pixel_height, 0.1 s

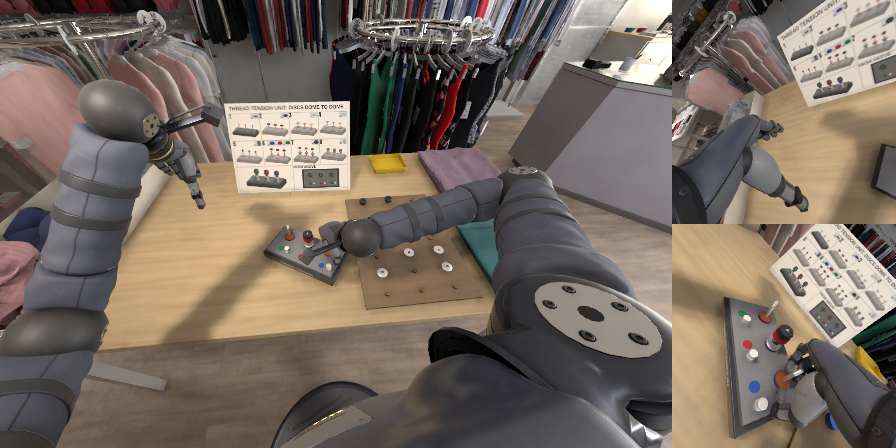R -17 512 359, -3 100 5, -43 -6 90, 15, tips 17 26 106, 17 68 108, 6 44 75, -10 40 66, -21 39 60. L -305 310 391, 0 100 0, 47 0 -88, 96, tips 15 12 123, 21 -106 124, 4 -106 125, -13 -107 122, -28 -104 102. Base. Camera 548, 0 74 67, 100 0 0

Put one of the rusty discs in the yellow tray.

R329252035500500500497t500501500i500499500m500500499r500500499l500500498 B500500500
